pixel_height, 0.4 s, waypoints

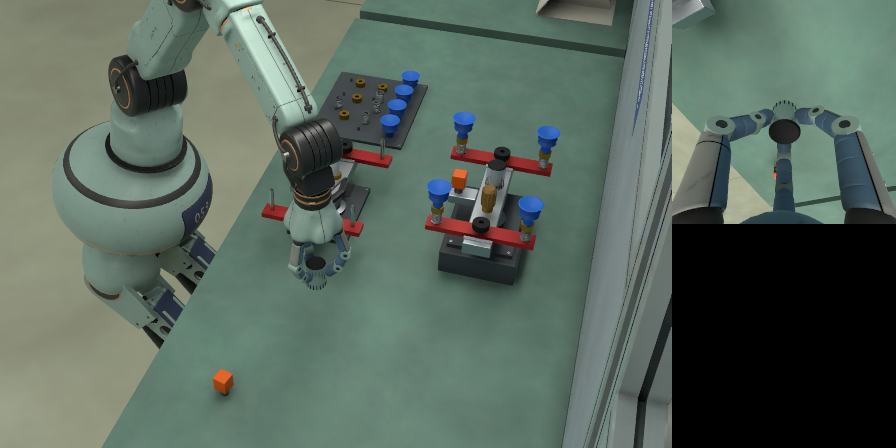R -44 1113 1141, 0 100 -1, 39 -1 -92, 27, tips 0 -21 146, 20 11 145, -18 10 146. Base. Camera 1230, -1 66 75, 100 1 0

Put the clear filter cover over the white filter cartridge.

R322216146501413501485t500517492i478489488m521487487
